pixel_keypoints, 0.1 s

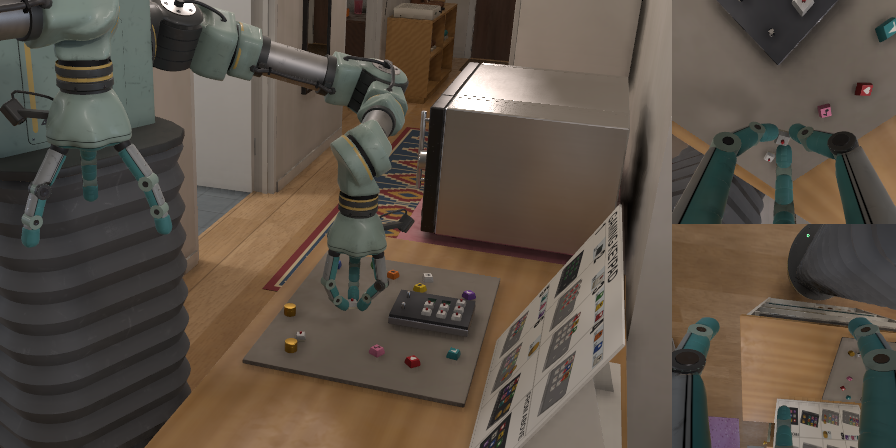R -277 -10 963, -4 92 38, 65 -27 71, 142, tips 0 -82 147, 71 41 147, -71 41 147. L 28 118 1317, -3 92 39, 86 23 -46, 15, tips 0 15 147, 13 -8 146, -15 -8 147. Base. Camera 690, 4 -92 -38

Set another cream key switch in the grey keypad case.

R253335500 L554498521555603522545597518t500497499i496503498m504502498 B500500500
